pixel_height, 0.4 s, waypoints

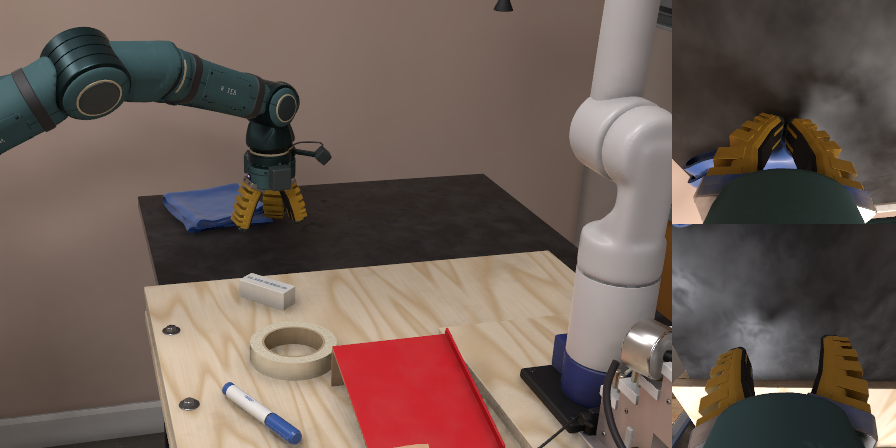R -94 580 1465, 0 100 0, 90 0 43, 67. L -93 625 1635, 0 100 0, -10 0 -99, 3. Camera 629, 1 37 93, 100 -3 0

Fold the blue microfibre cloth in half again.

R268219049500500500499 L275209003500498500502
